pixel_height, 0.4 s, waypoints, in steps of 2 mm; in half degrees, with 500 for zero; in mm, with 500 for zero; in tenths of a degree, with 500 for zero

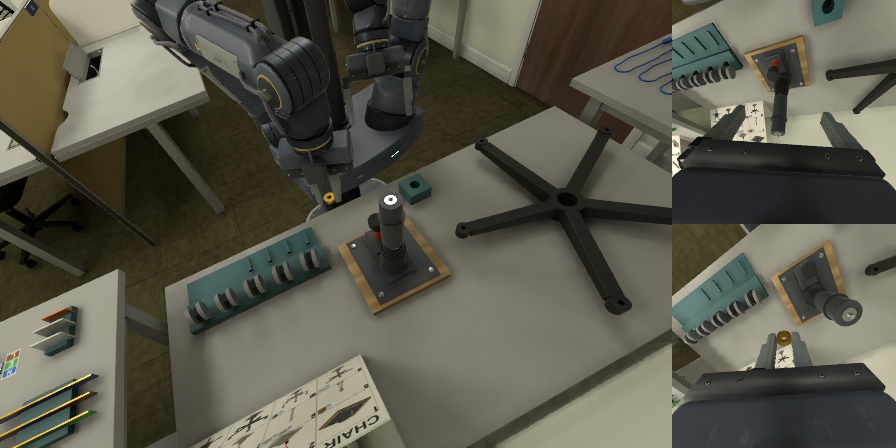R -89 411 363, -1 100 0, 100 1 -2, 21. L 22 412 575, 1 85 -53, 100 0 3, 110. Base. Camera 1426, -15 80 58, 98 18 0

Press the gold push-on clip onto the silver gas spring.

R367186507500506500498 L379113507500500500499 B500500500
